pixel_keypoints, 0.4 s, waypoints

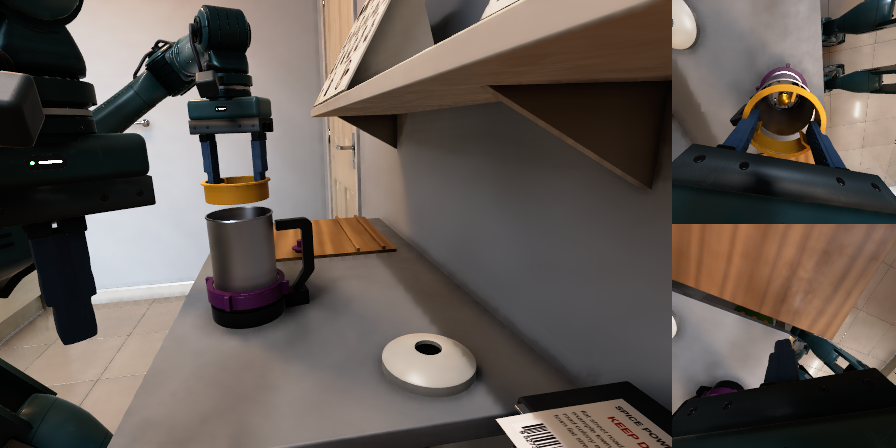R -176 65 258, 3 97 24, -72 19 -66, 0. L -149 -62 578, 3 97 24, -97 -3 26, 66. Base. Camera 286, -4 -97 -25

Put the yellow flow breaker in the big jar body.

R201370500 L393315497375440501429440499
